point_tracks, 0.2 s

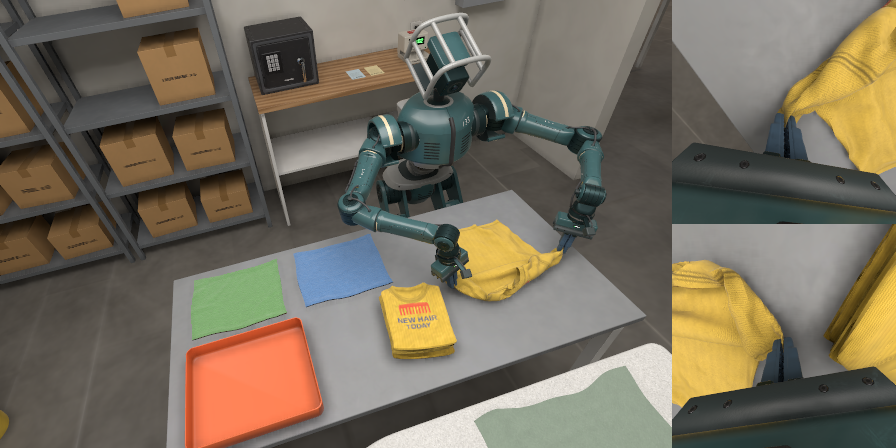R 366 186 1206, 27 71 65, -79 55 -27, 3. L 749 81 1266, -6 80 59, -92 -28 29, 3. Base. Camera 1818, -9 -73 -68
0: (448.1, 257.2, 1.128)
1: (453.6, 279.9, 1.209)
2: (448.5, 284.2, 1.203)
10: (577.0, 218.1, 1.195)
11: (557.3, 246.4, 1.269)
12: (565.0, 248.5, 1.263)
base: (0.000, 0.000, 0.000)

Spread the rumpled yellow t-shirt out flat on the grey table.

0: (446.4, 256.2, 1.134)
1: (451.7, 278.6, 1.216)
2: (447.2, 282.4, 1.211)
10: (574.5, 217.5, 1.201)
11: (555.6, 245.7, 1.276)
12: (562.1, 247.5, 1.270)
